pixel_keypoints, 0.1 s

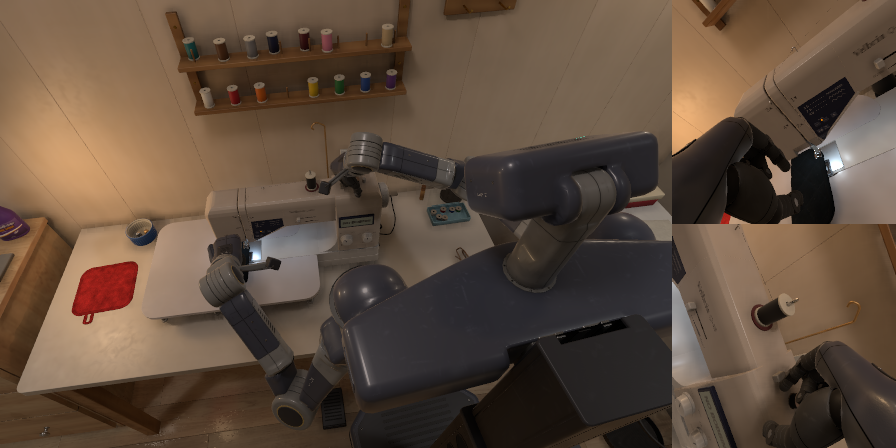R 40 -95 977, 29 50 81, -59 -57 57, 22, tips 15 21 124, 15 72 125, 6 44 74, -10 40 66, -21 39 60. L -245 90 947, -5 38 92, 28 89 -35, 12, tips 15 -28 125, 15 -66 126, 6 -44 74, -10 -40 66, -22 -39 60. Base. Camera 1749, -4 -64 -77

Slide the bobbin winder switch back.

R501398493520450491508436496t500501500i501502500m500500500r500500500l500500500 L394528500405562499402540502t500499500i500500500m500500500r500500500l500500500 B500500500
